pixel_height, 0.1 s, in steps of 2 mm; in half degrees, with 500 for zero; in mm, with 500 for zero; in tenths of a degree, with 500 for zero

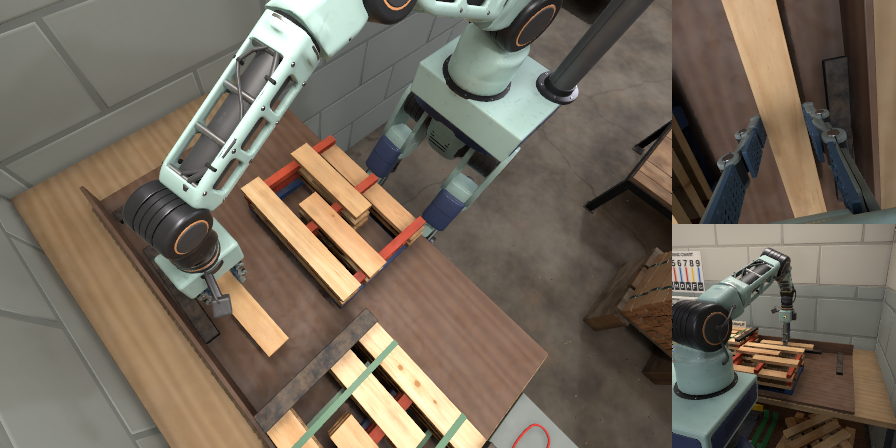R -150 626 158, 0 100 0, -71 0 -71, 44. Base. Camera 1535, 8 91 42, 100 -8 0

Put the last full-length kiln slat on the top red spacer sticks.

R236267473500500499491 B500500500
